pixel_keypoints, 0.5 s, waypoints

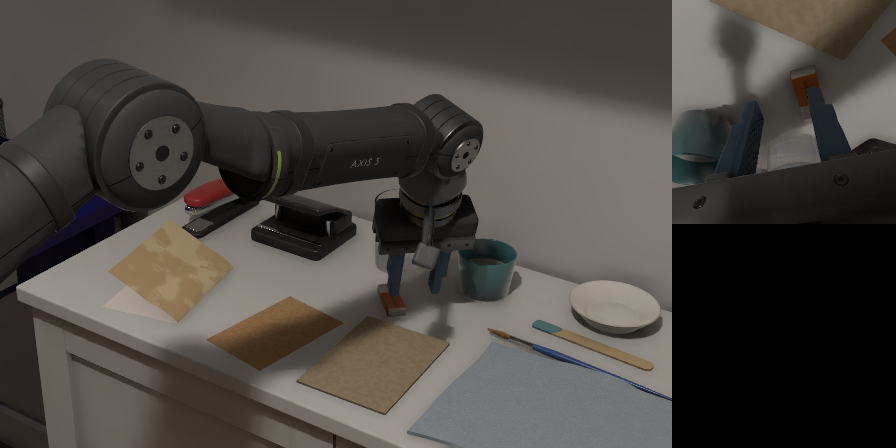R 94 71 1259, -7 74 67, -98 5 -17, 40. Camera 666, 3 -89 -45

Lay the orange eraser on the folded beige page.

R568497520580601519533606519
